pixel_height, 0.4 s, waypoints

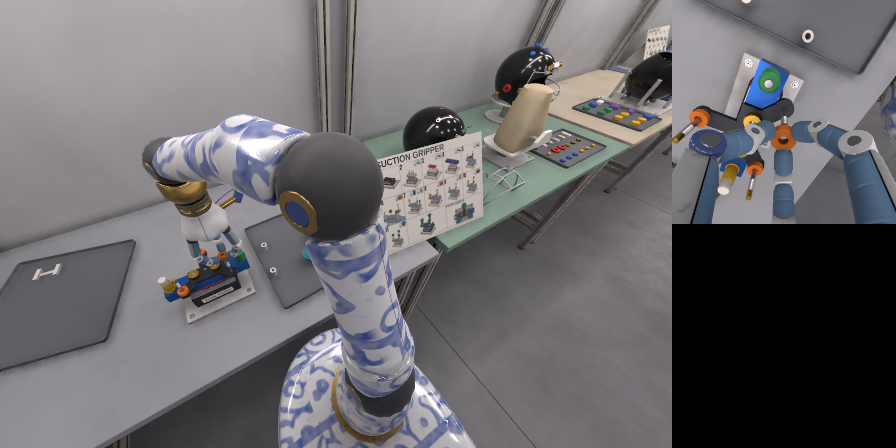R -268 478 351, 0 100 0, 43 0 -91, 19, tips 0 -17 146, 14 8 145, -16 9 146. Base. Head -30 47. Camera 657, 0 73 68, 100 0 0

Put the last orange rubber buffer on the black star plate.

R222253176500500500486t500507497i494496497m508494496
